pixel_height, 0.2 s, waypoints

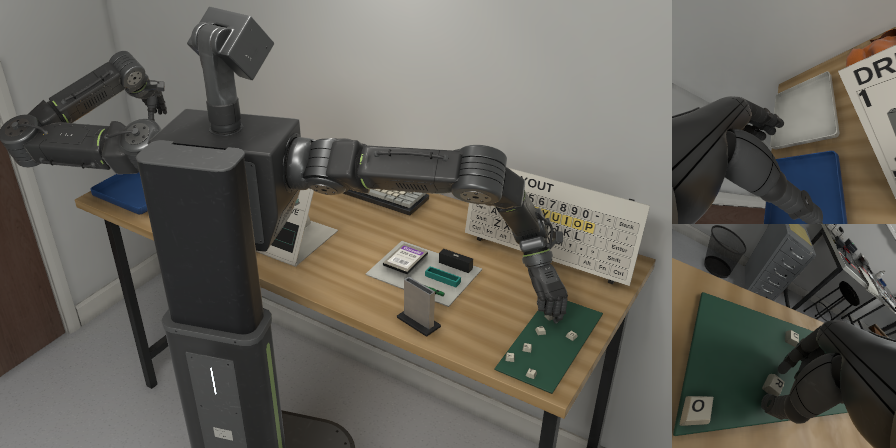R 426 1078 1274, 0 100 0, 36 0 -93, 16, tips 13 20 104, 13 59 105, 5 37 62, -8 34 55, -18 33 50. L -516 820 1822, 0 100 0, -12 0 -99, 81, tips 13 10 103, 18 -89 104, 3 -90 105, -11 -90 102, -24 -88 86. Base. Camera 1096, -2 54 84, 100 5 0

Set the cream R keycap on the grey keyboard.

R550313016500500500495t500505500i500495500m500500500r500500500l500500500 L156118276500500500500
